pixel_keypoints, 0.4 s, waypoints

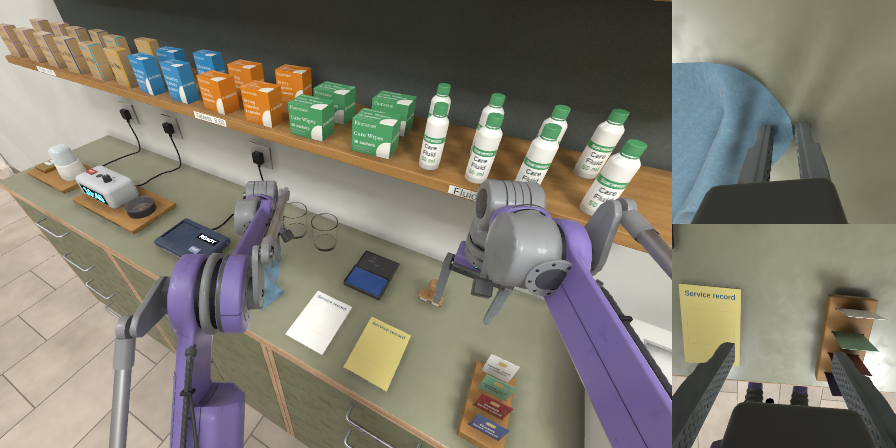R 234 153 603, 0 75 67, 87 33 -37, 80. L -180 107 952, -1 75 67, 61 -52 59, 18. Camera 727, 0 -75 -67

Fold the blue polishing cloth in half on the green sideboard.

R644557499 L430510498439551495433560501
